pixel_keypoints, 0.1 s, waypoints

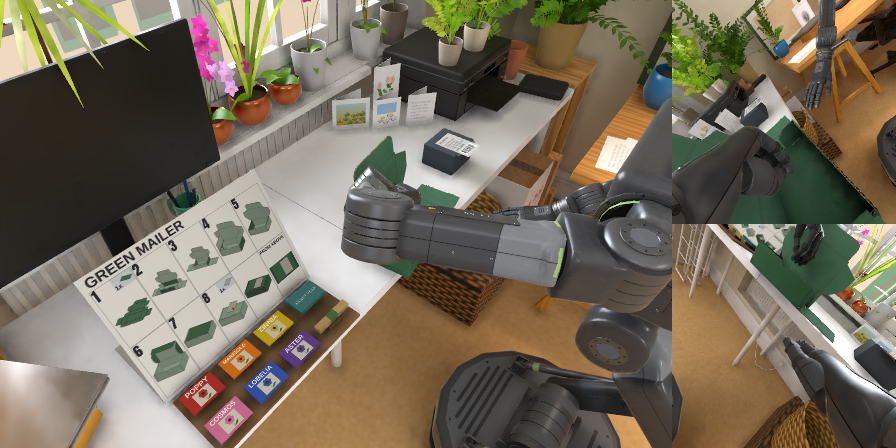R 515 51 1289, -18 68 71, -96 -28 3, 29, tips 56 104 74, 27 143 97, 4 153 102, -17 145 97, -40 123 85. L 175 -6 1126, 11 64 76, -67 62 -42, 0, tips 14 -57 117, 22 -49 122, 3 -52 123, -12 -59 122, -28 -61 109. Base. Camera 1609, -2 -72 -69

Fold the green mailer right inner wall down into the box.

R699481500686528500672522500t501500500i500500500m500499501r499500500l500500500 L578434518576488518582477519t501522508i500491503m500494503r500501500l500501500 B500500500
